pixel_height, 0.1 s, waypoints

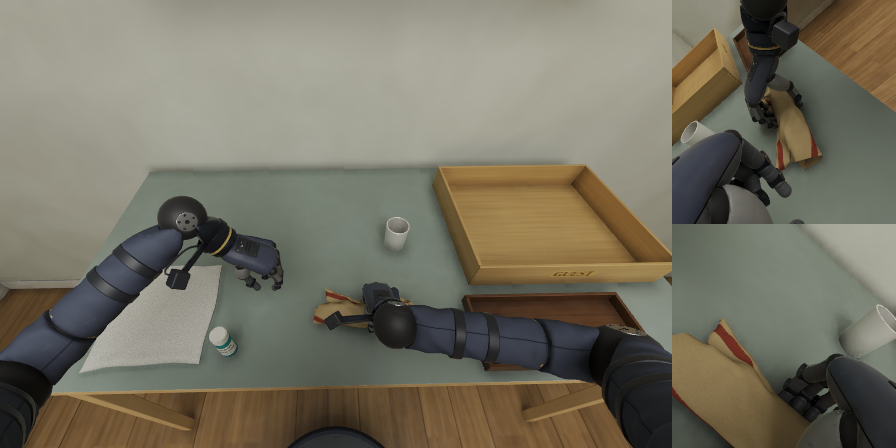R 81 657 291, 0 100 0, -1 0 100, 53, tips 15 13 125, 21 81 125, 4 81 125, -12 78 122, -28 80 109. L -149 546 304, 0 100 0, -100 0 2, 11, tips 15 -28 124, 15 -65 125, 6 -43 74, -10 -40 66, -22 -39 60. Base. Head 0 49. Camera 673, 0 75 66, 100 0 0

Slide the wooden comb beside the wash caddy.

R369313017500500500477t501518497i500490499m500495499r500498500l500498500 L265285127501500499501t500499500i500500500m500499499r500500500l501500499 B500500501 E502499
